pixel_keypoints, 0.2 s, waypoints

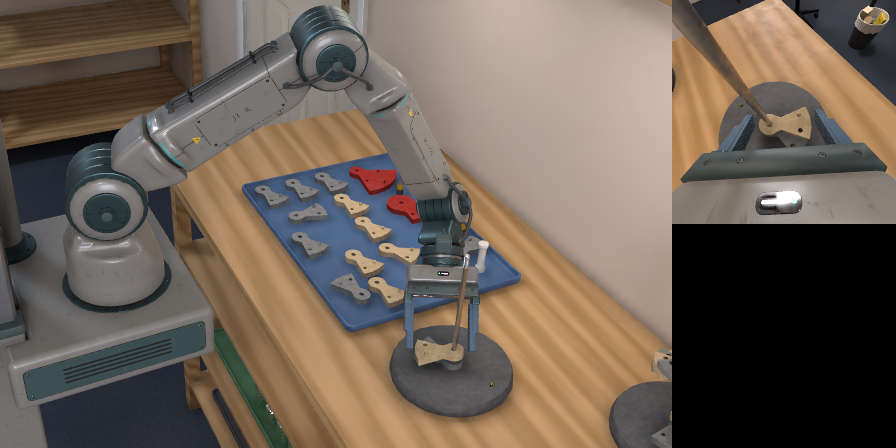R 165 187 1454, -4 98 -19, -100 -4 0, 87. Base. Camera 1024, 3 -83 -56

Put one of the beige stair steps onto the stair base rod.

R604562500636676500569672500 B500500500
